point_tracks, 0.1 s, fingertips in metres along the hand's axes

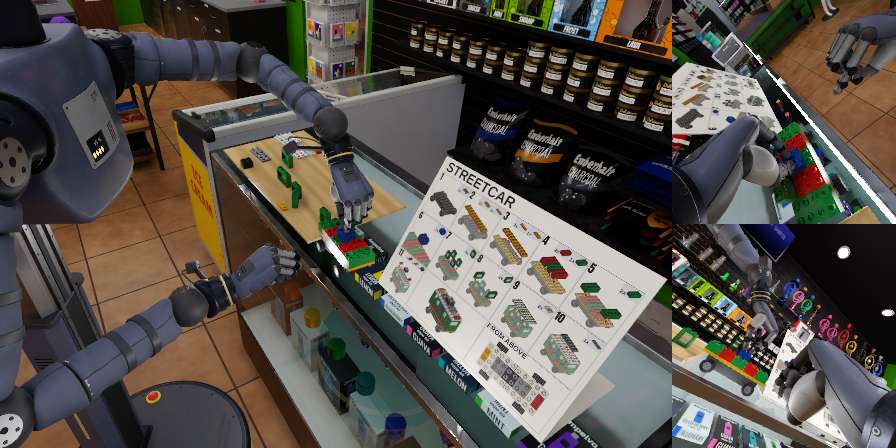R -76 88 916, 77 19 61, 45 -84 -31, 0, tips 21 44 80, 18 47 124, 6 43 74, -10 40 66, -22 39 60. L 22 4 1005, 1 82 57, -43 -51 74, 0, tips 15 -35 124, 16 -55 125, 6 -44 71, -10 -40 63, -21 -39 57. Base. Camera 674, 0 -82 -58
0: (243.5, 258.8, 0.844)
1: (295.1, 271.0, 0.919)
2: (299.3, 263.0, 0.913)
3 thumb: (0.021, 0.044, 0.080)
4 index: (0.018, 0.047, 0.124)
5 middle: (0.006, 0.043, 0.074)
6 ring: (-0.010, 0.040, 0.066)
7 little: (-0.022, 0.039, 0.060)
10: (345.2, 176.7, 0.937)
11: (342.9, 222.5, 1.013)
12: (347.0, 227.2, 0.998)
13 thumb: (0.015, -0.035, 0.124)
14 index: (0.016, -0.055, 0.125)
15 middle: (0.006, -0.044, 0.071)
16 ring: (-0.010, -0.040, 0.063)
17 little: (-0.021, -0.039, 0.057)
base: (0.000, 0.000, 0.000)

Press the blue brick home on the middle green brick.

0: (244.9, 258.8, 0.844)
1: (296.2, 271.2, 0.920)
2: (300.4, 263.1, 0.914)
3 thumb: (0.021, 0.045, 0.080)
4 index: (0.017, 0.047, 0.124)
10: (345.7, 180.3, 0.943)
11: (342.8, 225.2, 1.020)
12: (346.9, 230.0, 1.005)
13 thumb: (0.017, -0.050, 0.119)
14 index: (0.019, -0.039, 0.119)
15 middle: (0.006, -0.044, 0.069)
16 ring: (-0.010, -0.040, 0.061)
17 little: (-0.020, -0.040, 0.055)
